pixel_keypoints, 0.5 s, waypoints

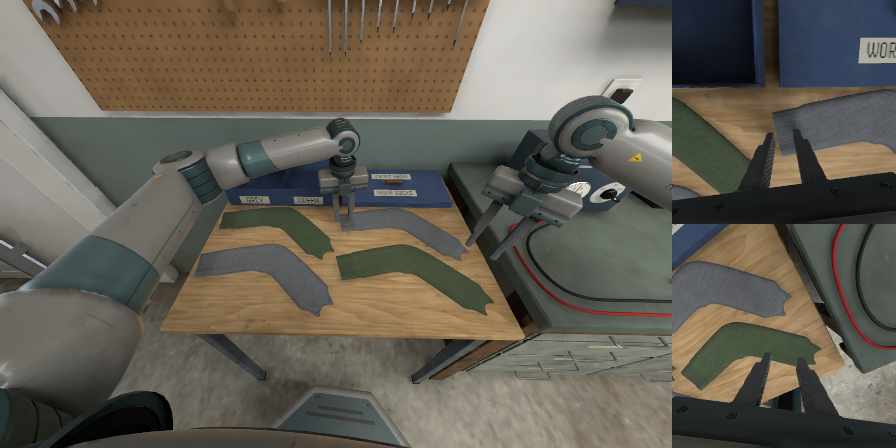R 325 50 493, -11 72 68, 77 50 -40, 41. L 24 -23 710, 4 68 73, 99 -11 5, 30. Base. Head 6 46. Camera 530, 0 -69 -73

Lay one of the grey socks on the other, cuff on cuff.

R647488771613522741637542743 L506442499 B500500500
